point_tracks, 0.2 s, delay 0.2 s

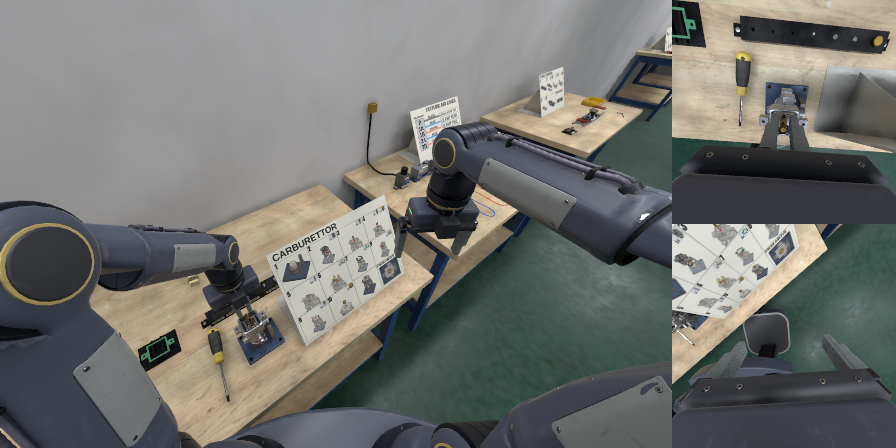R 188 52 530, 0 73 69, 100 -4 4, 110. L -235 216 653, 0 73 69, 80 -41 44, 15. Base. Camera 771, 0 -73 -69
0: (443.2, 202.7, 0.447)
1: (395.1, 249.8, 0.527)
2: (457.3, 246.9, 0.533)
10: (229.1, 281.1, 0.571)
11: (248.9, 304.4, 0.661)
12: (235.8, 312.0, 0.646)
base: (0.000, 0.000, 0.000)

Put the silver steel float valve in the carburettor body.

0: (443.2, 202.8, 0.447)
1: (395.1, 249.7, 0.527)
2: (457.2, 246.9, 0.533)
10: (225.4, 273.2, 0.568)
11: (245.6, 297.7, 0.658)
12: (232.4, 305.2, 0.643)
